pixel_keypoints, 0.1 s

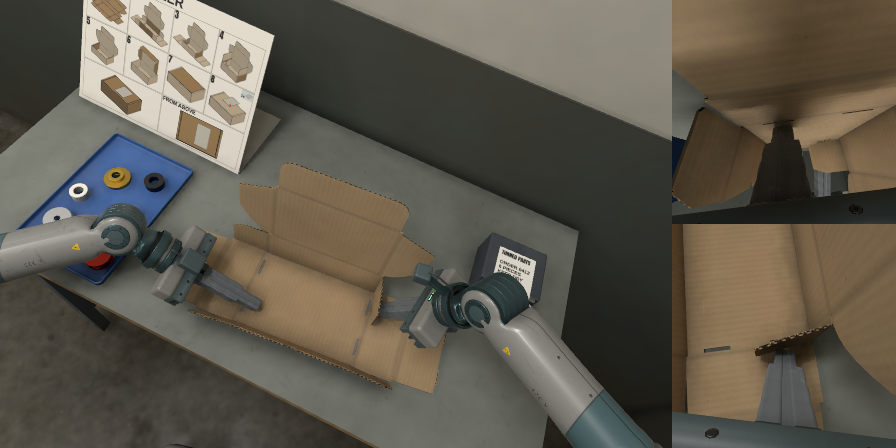R 93 164 822, -49 21 85, 56 -67 49, 0. L -156 146 806, 74 53 40, 30 -81 51, 0. Camera 806, 14 -49 -86

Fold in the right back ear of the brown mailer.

R568613490528624496535614495 L360574515418612520412631516
